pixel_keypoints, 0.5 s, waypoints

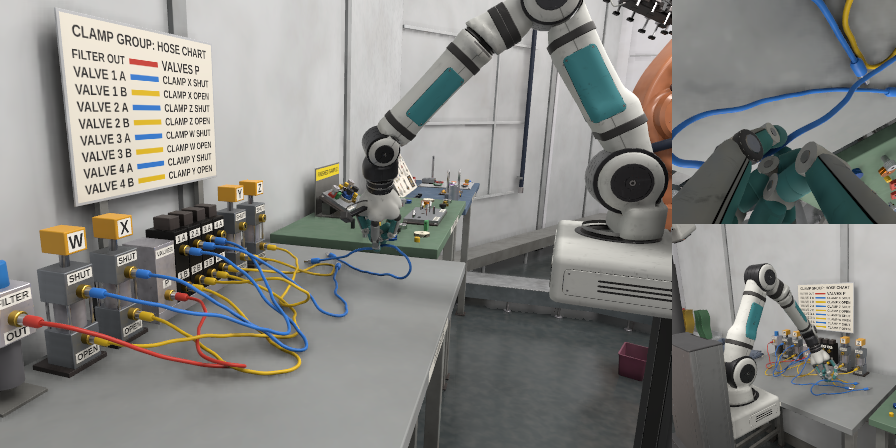R 99 45 1199, 2 82 57, 24 -56 79, 16, tips 0 -10 149, -20 6 93, 17 23 147, -6 8 148, 12 4 124. Base. Camera 393, 1 -98 -22

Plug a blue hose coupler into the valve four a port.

R543479495541546500543538490t500505497i500500500m500500500r503496498l500501498
